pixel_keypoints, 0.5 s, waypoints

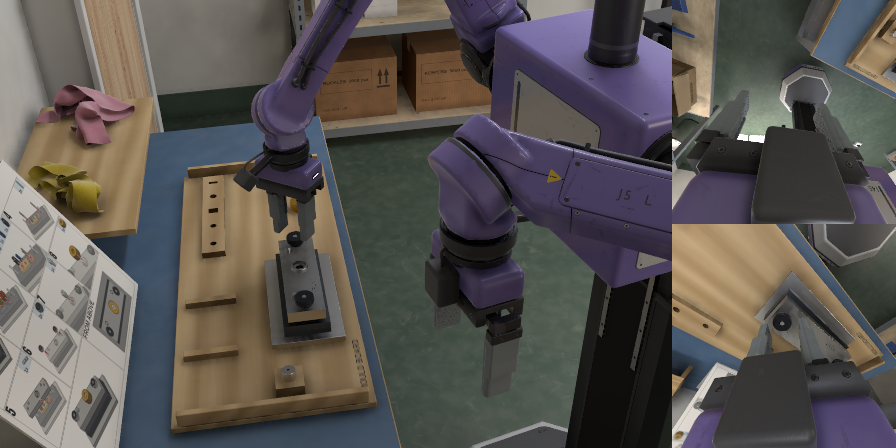R -67 4 1282, 5 82 57, 86 25 -43, 40. L 136 124 808, 5 82 57, -35 -52 78, 94. Base. Camera 837, -5 -82 -57

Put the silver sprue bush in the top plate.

R453414456442522439476505477 L639540500 B500500500
